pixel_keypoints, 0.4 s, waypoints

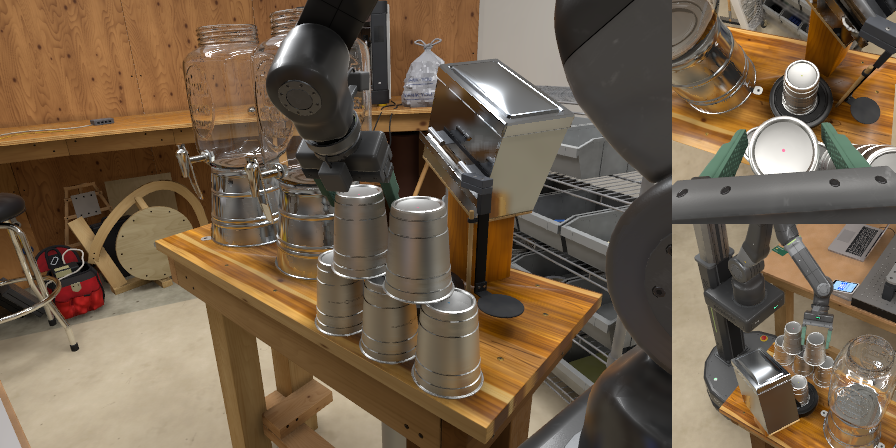R 40 -36 645, 31 54 78, 90 10 -43, 83. Camera 410, -6 -94 -35

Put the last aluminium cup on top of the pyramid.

R527353575517442555579451547
